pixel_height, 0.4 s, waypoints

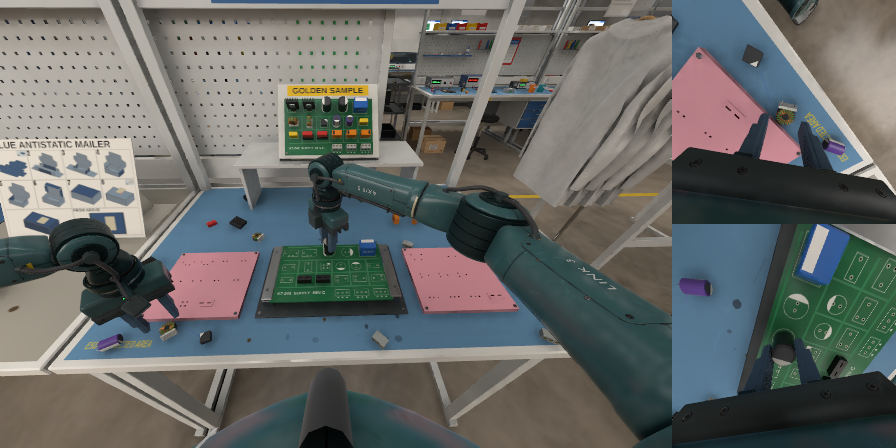R -20 416 434, 0 100 -1, 56 -1 -83, 28. L -357 431 233, 0 100 1, -78 1 -62, 40. Base. Camera 479, 0 63 78, 100 0 0

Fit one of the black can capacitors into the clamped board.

R327244055500500500472
